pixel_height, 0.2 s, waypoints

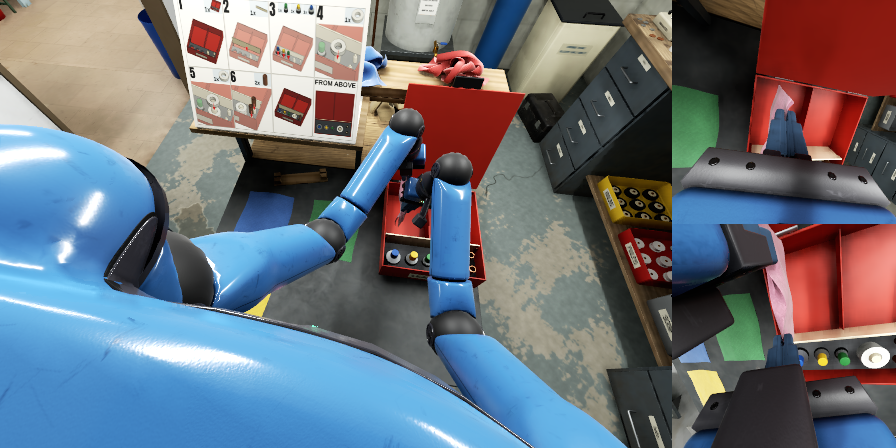R 198 646 427, -17 95 25, 97 21 -15, 3. L 210 642 537, 23 96 17, 97 -21 -14, 3. Base. Head 26 60. Camera 825, 0 87 50, 100 0 0

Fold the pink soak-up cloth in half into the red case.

R403207168500500500502 L402176172500500500501 B500500500 E499500
